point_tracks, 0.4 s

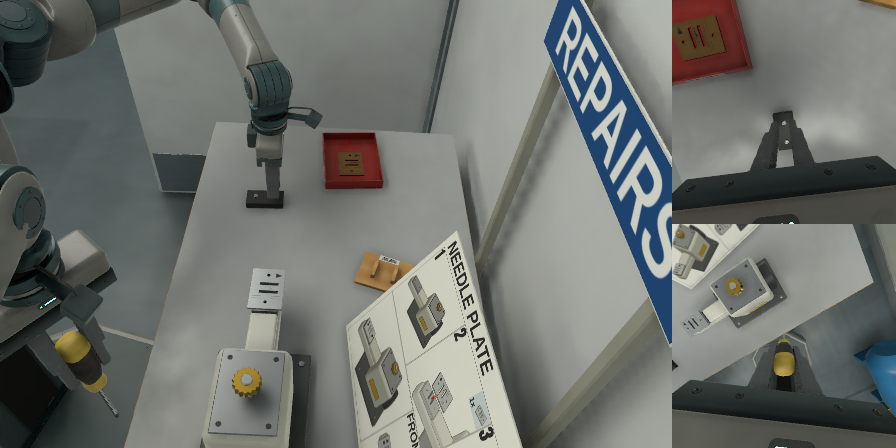R -285 158 614, -4 66 75, -65 55 -52, 29. L -133 -77 1159, -5 66 75, 1 75 -66, 20. Base. Camera 870, 4 -66 -75
0: (44.9, 305.1, 0.524)
1: (101.6, 348.7, 0.627)
2: (62.9, 378.2, 0.602)
10: (270.4, 143.3, 1.069)
11: (272.1, 193.3, 1.146)
12: (273.3, 180.2, 1.172)
base: (0.000, 0.000, 0.000)

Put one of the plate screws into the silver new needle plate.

0: (44.5, 305.2, 0.524)
1: (90.3, 357.2, 0.619)
2: (74.4, 369.3, 0.609)
10: (270.5, 145.1, 1.073)
11: (272.3, 194.9, 1.149)
12: (273.4, 181.7, 1.176)
